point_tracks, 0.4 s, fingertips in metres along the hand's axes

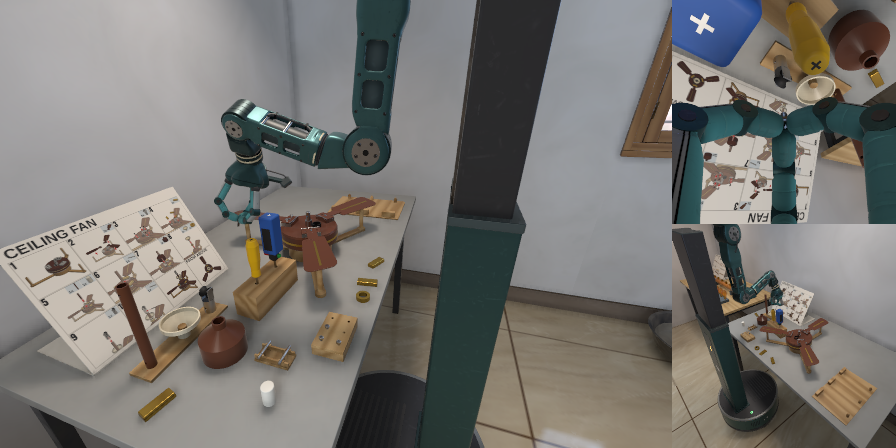R -235 -5 745, -25 95 21, -22 15 -96, 5, tips 0 -10 136, 10 6 137, -9 5 137. Base. Camera 1249, -3 -91 -41
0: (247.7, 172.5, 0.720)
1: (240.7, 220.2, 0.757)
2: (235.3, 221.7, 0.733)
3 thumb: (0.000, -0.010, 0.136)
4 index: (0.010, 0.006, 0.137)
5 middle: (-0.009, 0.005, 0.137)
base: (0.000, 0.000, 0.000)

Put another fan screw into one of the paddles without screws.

0: (262.1, 161.4, 0.798)
1: (258.2, 204.4, 0.844)
2: (254.2, 205.8, 0.825)
3 thumb: (0.000, -0.006, 0.133)
4 index: (0.003, 0.002, 0.132)
5 middle: (-0.003, 0.001, 0.132)
